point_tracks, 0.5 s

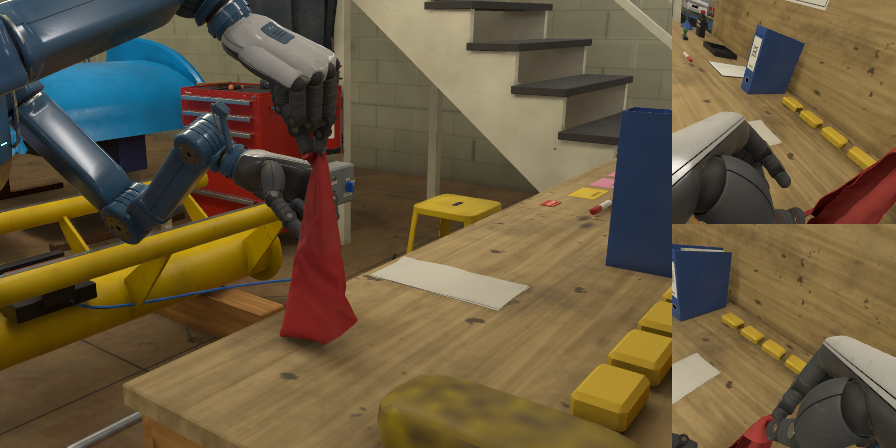R -33 -121 1017, 15 85 50, 92 7 -39, 0, tips 22 55 178, 24 74 179, 9 64 89, -14 61 79, -31 60 72. L -36 4 1174, 36 75 -56, -90 12 -42, 15, tips 22 -40 177, 22 -92 178, 9 -62 106, -14 -57 94, -31 -55 85. Camera 1345, -1 -96 -28
0: (297.9, 60.0, 0.957)
1: (306.1, 139.7, 1.021)
2: (318.5, 140.0, 1.013)
3: (0.022, 0.055, 0.178)
4: (0.024, 0.074, 0.179)
5: (0.009, 0.064, 0.089)
6: (-0.014, 0.061, 0.079)
7: (-0.031, 0.060, 0.072)
10: (290.2, 174.7, 1.241)
11: (304.0, 226.5, 1.167)
12: (323.0, 224.0, 1.182)
13: (0.022, -0.040, 0.177)
14: (0.022, -0.092, 0.178)
15: (0.009, -0.062, 0.106)
16: (-0.014, -0.057, 0.094)
17: (-0.031, -0.055, 0.085)

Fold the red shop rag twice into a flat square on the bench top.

3: (0.022, 0.068, 0.174)
4: (0.026, 0.062, 0.174)
6: (-0.014, 0.062, 0.079)
10: (291.1, 177.1, 1.237)
11: (305.0, 229.3, 1.163)
12: (324.2, 226.6, 1.178)
13: (0.021, -0.041, 0.177)
14: (0.021, -0.092, 0.178)
15: (0.009, -0.062, 0.105)
17: (-0.030, -0.055, 0.085)
